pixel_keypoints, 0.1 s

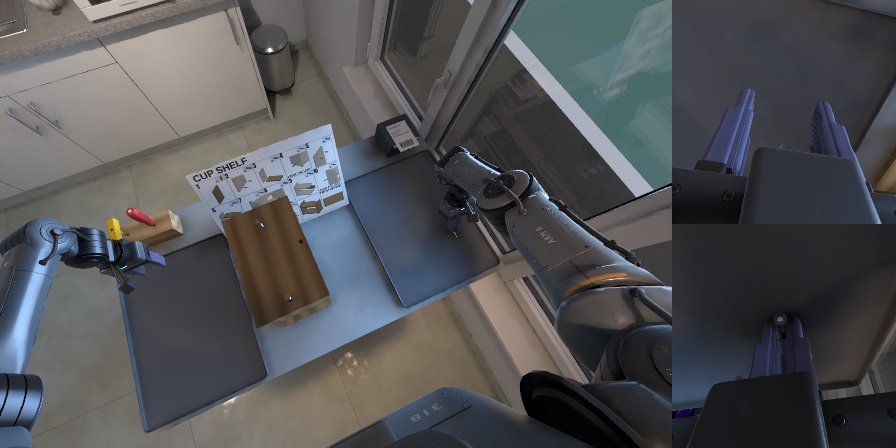R 396 10 977, 17 66 73, 92 -38 13, 6. L -512 115 798, 3 31 95, 91 -40 10, 47. Base. Camera 947, 0 -33 -94

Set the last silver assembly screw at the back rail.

R620465498614504499617502497 B500500500
